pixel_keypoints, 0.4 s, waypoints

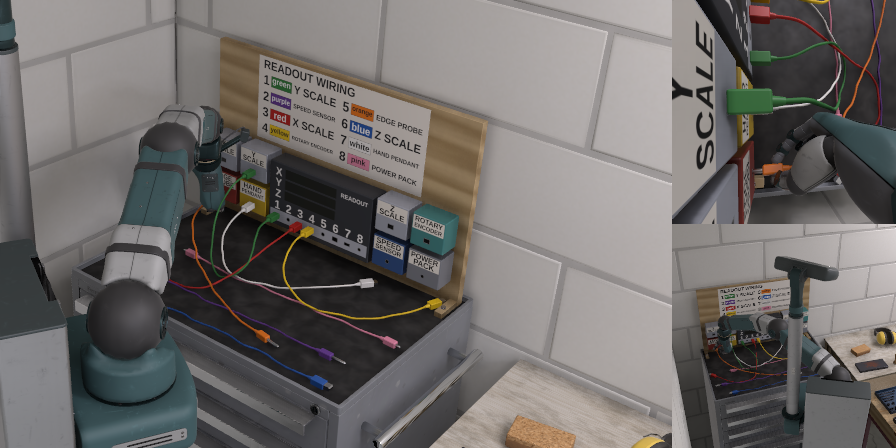R -268 -51 2249, -13 19 97, 9 98 -18, 0, tips 9 30 124, 22 47 120, 5 40 64. Base. Camera 1118, 6 -87 -48

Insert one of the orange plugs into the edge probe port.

R380446501378455501379473500t501490500i501502502m500500501 B500500500
